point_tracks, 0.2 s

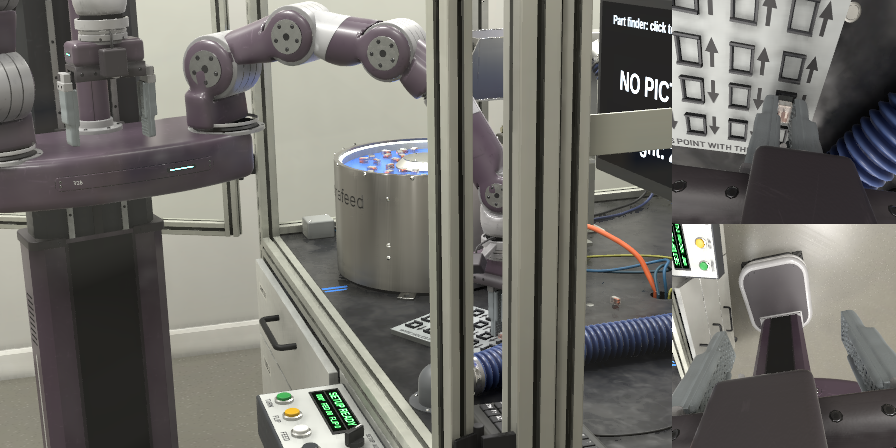R -302 -124 1507, 3 96 27, -88 16 -46, 94. L 264 164 1758, 4 96 26, 68 16 -72, 12. Base. Camera 673, -4 -96 -27
0: (102.4, 40.7, 1.475)
1: (150.7, 125.5, 1.533)
2: (68.8, 135.7, 1.481)
10: (503.2, 254.4, 1.727)
11: (511.6, 330.0, 1.746)
12: (495.6, 325.3, 1.769)
base: (0.000, 0.000, 0.000)

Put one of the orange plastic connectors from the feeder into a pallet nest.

0: (102.4, 40.8, 1.475)
1: (150.9, 125.5, 1.533)
2: (68.9, 135.8, 1.481)
10: (503.7, 257.6, 1.729)
11: (511.4, 332.9, 1.749)
12: (496.8, 328.6, 1.770)
